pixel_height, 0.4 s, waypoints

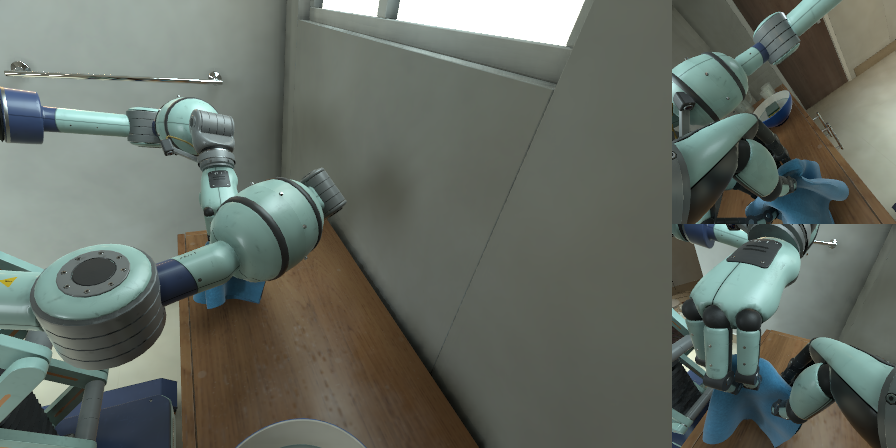R -119 426 531, -38 90 -22, -37 7 93, 10, tips 15 32 125, 21 58 126, 4 57 126, -13 51 121. L -173 389 506, 6 99 -15, -37 16 91, 11, tips 15 -32 125, 21 -59 126, 4 -59 125, -13 -53 122. Camera 548, 6 53 84, 99 -11 0

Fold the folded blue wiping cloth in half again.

R250254122500500500490t501506499i500497499m501497499r500500500 L217244159500500500489t500497499i500501500m500500500r500500499
